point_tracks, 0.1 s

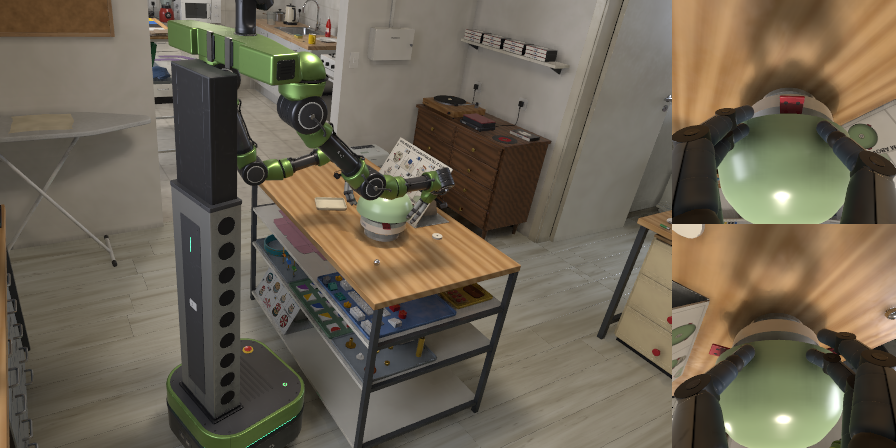R 314 -40 2194, -49 69 53, -33 41 -85, 62, tips 0 -41 145, 12 44 147, -12 32 146. L 96 -109 2287, 29 93 22, 55 -35 76, 72, tips 0 45 145, 12 -41 147, -12 -46 147. Base. Camera 1093, 9 -88 -47
0: (429.2, 191.8, 2.131)
1: (414.2, 209.2, 2.229)
2: (410.0, 217.3, 2.160)
3: (0.000, -0.041, 0.145)
4: (0.012, 0.044, 0.147)
5: (-0.012, 0.032, 0.146)
10: (349.8, 170.4, 2.260)
11: (363.2, 194.0, 2.322)
12: (352.0, 200.8, 2.253)
13: (0.000, 0.045, 0.145)
14: (0.012, -0.041, 0.147)
15: (-0.012, -0.046, 0.147)
base: (0.000, 0.000, 0.000)

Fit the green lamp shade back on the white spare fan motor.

0: (432.5, 190.3, 2.121)
1: (417.2, 208.0, 2.218)
2: (413.2, 215.5, 2.153)
3: (0.000, -0.040, 0.145)
5: (-0.012, 0.025, 0.144)
10: (345.4, 163.7, 2.260)
11: (358.6, 187.7, 2.321)
12: (347.3, 194.1, 2.252)
13: (0.000, 0.044, 0.145)
14: (0.012, -0.045, 0.147)
15: (-0.012, -0.044, 0.147)
